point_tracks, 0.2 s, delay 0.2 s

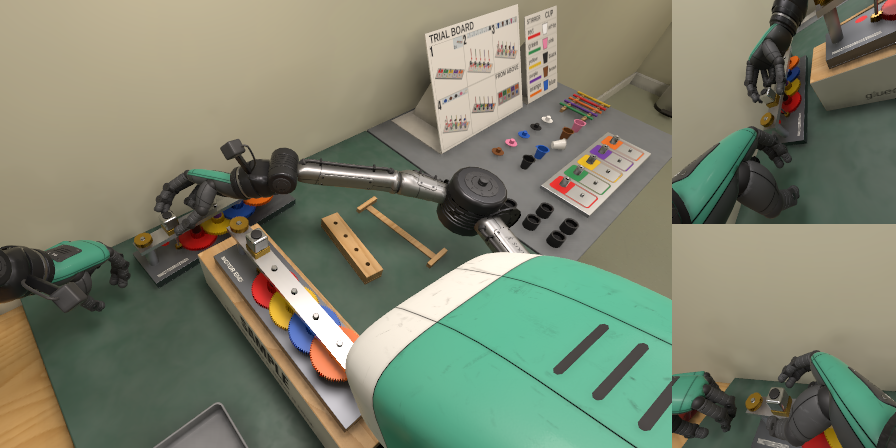R -294 -12 671, -67 75 1, -67 -60 44, 47, tips 15 16 124, 23 78 125, 6 78 125, -10 41 63, -21 39 57. L -373 111 612, -8 66 75, -26 71 -65, 32, tips 15 -23 124, 23 -70 125, 6 -70 126, -10 -41 66, -22 -40 59. Base. Camera 621, 8 -66 -75
0: (215.6, 166.2, 0.670)
1: (180.3, 227.6, 0.656)
2: (162.7, 205.5, 0.686)
3: (0.015, 0.016, 0.124)
4: (0.023, 0.078, 0.125)
5: (0.006, 0.078, 0.125)
6: (-0.010, 0.041, 0.063)
7: (-0.021, 0.039, 0.057)
10: (74.9, 246.0, 0.522)
11: (96.4, 304.2, 0.596)
12: (117.2, 278.1, 0.629)
13: (0.015, -0.023, 0.124)
14: (0.023, -0.070, 0.125)
15: (0.006, -0.070, 0.126)
16: (-0.010, -0.041, 0.066)
17: (-0.022, -0.040, 0.059)
base: (0.000, 0.000, 0.000)

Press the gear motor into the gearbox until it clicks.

0: (216.1, 165.0, 0.669)
1: (180.8, 226.4, 0.656)
2: (163.0, 204.3, 0.685)
6: (-0.010, 0.040, 0.066)
7: (-0.021, 0.039, 0.059)
10: (74.9, 246.0, 0.523)
11: (96.3, 304.3, 0.596)
12: (117.3, 278.0, 0.629)
14: (0.024, -0.070, 0.125)
17: (-0.021, -0.039, 0.059)
